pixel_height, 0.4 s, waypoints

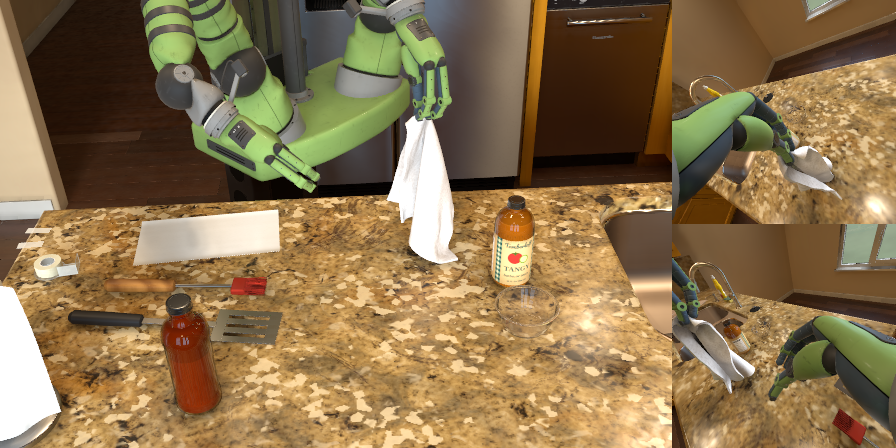R -92 672 1166, 61 74 28, 42 0 -91, 36, tips 15 15 146, 23 66 144, 6 66 144. L 107 586 1200, 1 100 0, -57 0 82, 2, tips 13 -32 146, 23 -47 143, 6 -50 144. Camera 878, -3 56 83, 100 6 0

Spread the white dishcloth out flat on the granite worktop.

R304172205500501500501t500500500i500500501m500500500 L419110291500500500498t503485499i499506497m500505497
